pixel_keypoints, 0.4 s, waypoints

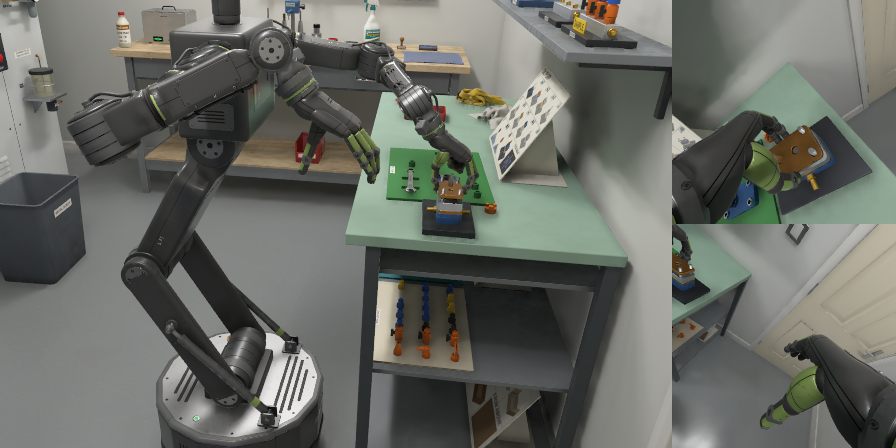R 2 -91 980, -2 90 43, 99 7 -11, 96, tips 15 -12 123, 21 106 124, 4 106 125, -13 107 122, -28 104 102. L 281 -91 1406, -3 89 45, -99 -9 12, 52, tips 15 -11 124, 24 -78 125, 6 -78 125, -10 -43 56, -22 -42 51. Base. Camera 1489, 2 -90 -44

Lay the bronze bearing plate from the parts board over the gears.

R502314500467415500534422500 L620378503602446502626450503t500474496i499513498m500513497r500501500l501501501 B500500500
